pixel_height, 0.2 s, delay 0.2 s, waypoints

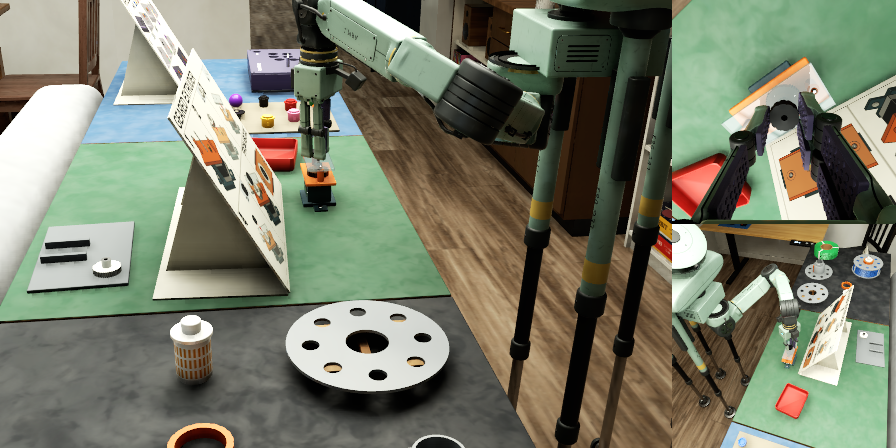R -25 440 1304, 0 100 0, -45 0 -89, 25. Base. Camera 549, 1 41 91, 100 -1 0

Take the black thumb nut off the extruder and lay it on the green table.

R317144109499389499494 B500500500
